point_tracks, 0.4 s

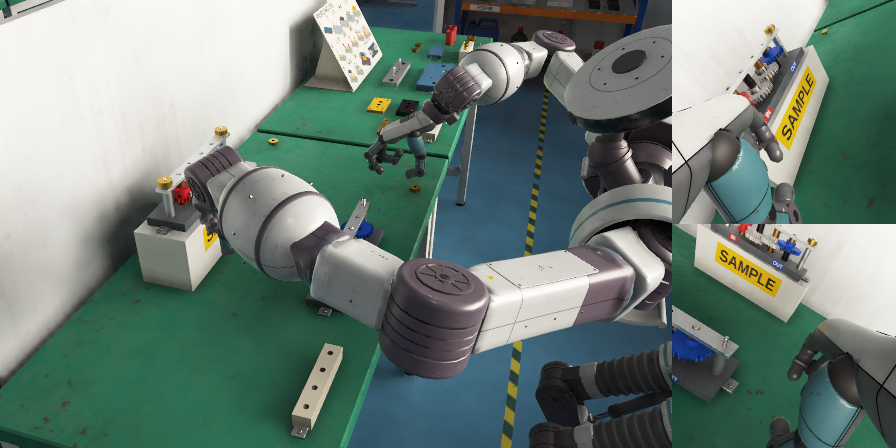R 141 -119 1572, -8 88 46, -98 -16 14, 31, tips 23 23 136, 24 94 138, 9 54 93. L -225 34 1270, -4 80 59, 40 56 -73, 16, tips 24 -33 133, 26 -84 135, 9 -54 93. Base. Camera 877, 0 -84 -55
0: (399.4, 127.1, 1.516)
1: (403.5, 175.7, 1.568)
2: (382.7, 172.5, 1.575)
3: (0.023, 0.023, 0.136)
4: (0.024, 0.094, 0.138)
5: (0.009, 0.054, 0.093)
10: (215.5, 189.1, 1.198)
11: (222.5, 245.5, 1.257)
12: (217.5, 234.9, 1.283)
13: (0.024, -0.033, 0.133)
14: (0.026, -0.084, 0.135)
15: (0.009, -0.054, 0.093)
base: (0.000, 0.000, 0.000)

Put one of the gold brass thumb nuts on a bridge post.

0: (413.8, 123.8, 1.594)
1: (417.9, 168.7, 1.654)
2: (397.9, 165.9, 1.661)
3: (0.023, 0.022, 0.137)
4: (0.023, 0.094, 0.138)
10: (215.3, 189.5, 1.198)
11: (222.4, 245.9, 1.257)
12: (217.5, 235.3, 1.283)
15: (0.009, -0.054, 0.092)
